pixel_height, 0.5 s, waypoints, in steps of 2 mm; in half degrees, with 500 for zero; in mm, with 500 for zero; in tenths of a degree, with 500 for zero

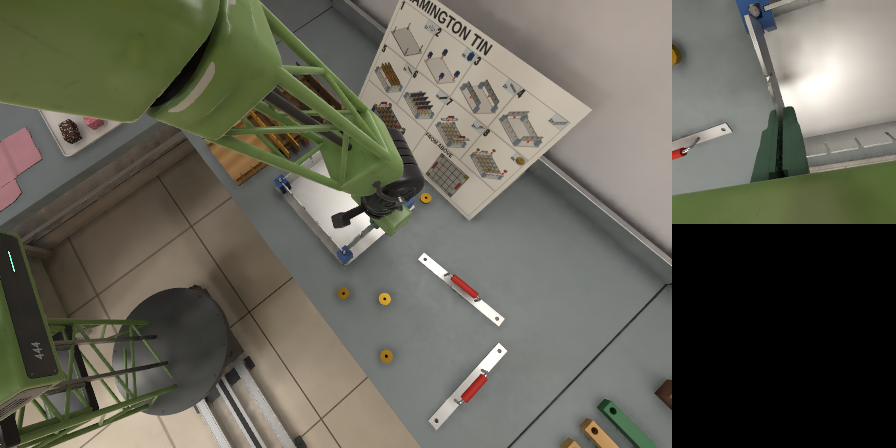R 41 632 206, 0 100 0, -65 0 76, 2. Base. Camera 1556, -7 95 31, 100 7 0

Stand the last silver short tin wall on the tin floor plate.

R376223460500500500498 B500500500
